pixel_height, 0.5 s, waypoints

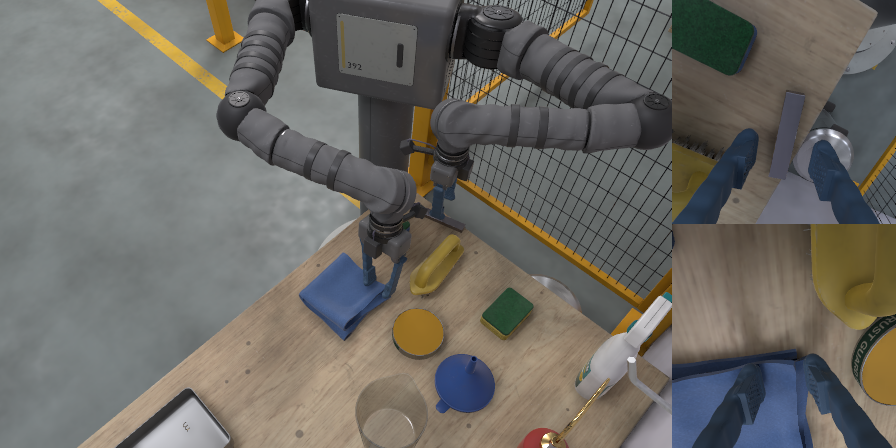R 43 1047 579, -6 97 -22, 75 -10 -66, 34. L 192 1014 762, 0 100 0, 49 0 87, 44. Camera 1086, -4 82 57, 100 5 0

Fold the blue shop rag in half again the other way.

R378284030496501502500 L442202072
